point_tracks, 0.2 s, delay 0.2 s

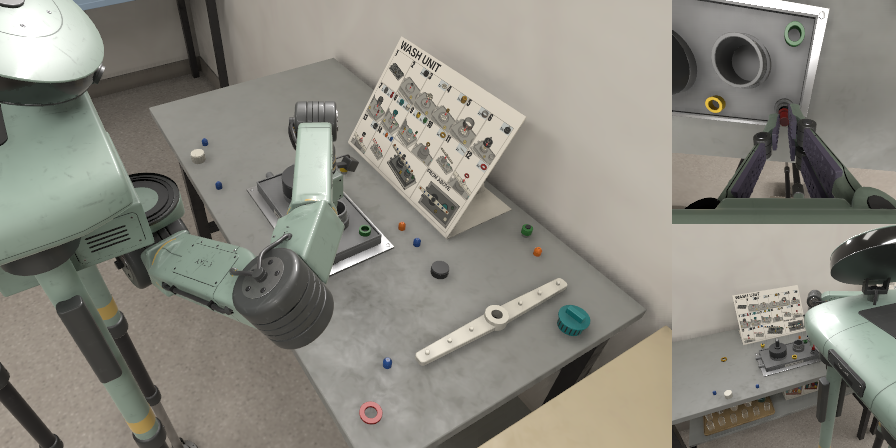R -29 8 1048, 1 73 69, 60 54 -59, 10. Base. Camera 824, 0 -72 -69
0: (318.1, 179.5, 0.966)
1: (316.0, 222.6, 1.057)
2: (324.8, 231.0, 1.039)
base: (0.000, 0.000, 0.000)

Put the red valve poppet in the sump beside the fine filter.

0: (318.2, 182.6, 0.971)
1: (316.6, 225.9, 1.061)
2: (324.2, 233.1, 1.046)
